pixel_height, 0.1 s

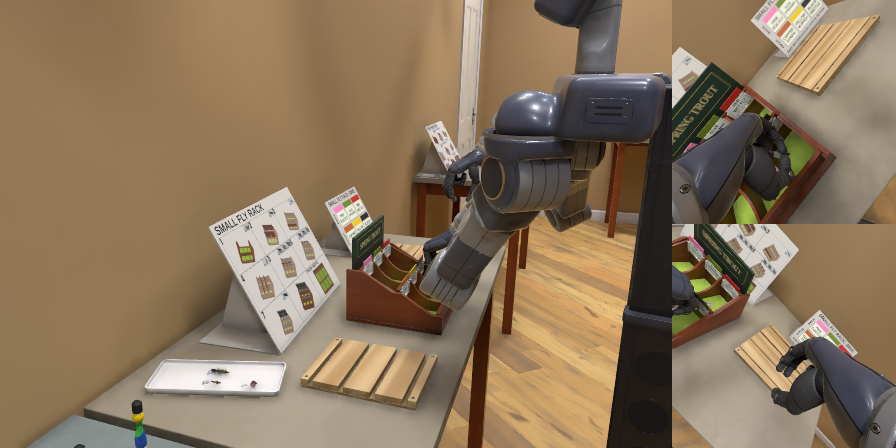R 356 361 1604, 0 100 0, -99 0 11, 24, tips 15 27 124, 24 66 125, 7 66 125, -10 40 66, -21 39 59. L 262 507 1356, 0 100 0, 75 0 -66, 0, tips 18 -36 106, 19 -54 108, 7 -45 66, -10 -41 59, -21 -41 53. Base. Camera 576, 0 26 96, 100 0 0

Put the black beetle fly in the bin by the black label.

R460196216500500500499t500500500m500500500r500500500l500500500 L440276067t501496499i500503498m500501500r500500501l500500500 B500500500
